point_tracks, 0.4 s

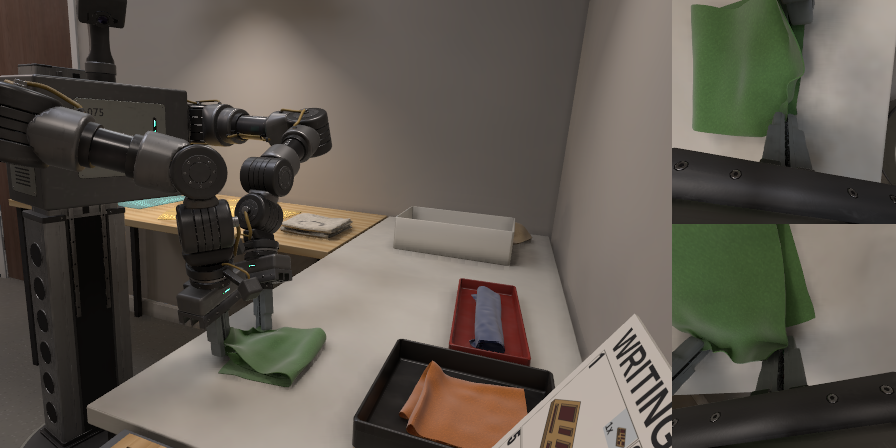R -186 197 719, 1 93 36, -39 34 -86, 3. L -132 184 820, 8 97 -24, -81 21 55, 2. Base. Camera 1161, 5 -97 -22
0: (211.1, 279.2, 0.675)
1: (223.8, 341.1, 0.729)
2: (215.2, 349.3, 0.709)
10: (260.2, 258.5, 0.848)
11: (258.8, 323.4, 0.826)
12: (267.4, 322.4, 0.814)
base: (0.000, 0.000, 0.000)

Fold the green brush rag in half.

0: (209.7, 281.5, 0.667)
1: (223.5, 342.9, 0.722)
2: (213.9, 352.3, 0.701)
10: (260.3, 259.5, 0.849)
11: (259.3, 324.4, 0.826)
12: (267.1, 323.5, 0.814)
